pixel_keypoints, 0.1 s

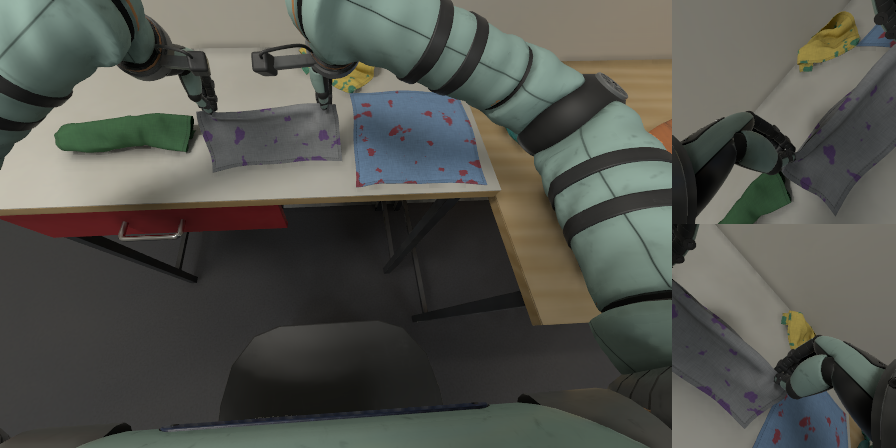R -20 -200 415, -2 45 89, -5 -89 45, 0, tips 13 41 101, 19 47 105, 5 46 104. L -211 -193 409, -1 46 89, 5 89 -46, 0, tips 13 -38 102, 18 -47 105, 5 -43 104. Base. Head -3 52. Camera 1242, 1 -41 -91

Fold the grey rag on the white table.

R484176444487323449487308458t504522486i497478488m500490495 L318178443364325452368314455t504473483i498521489m500509495 B500500500
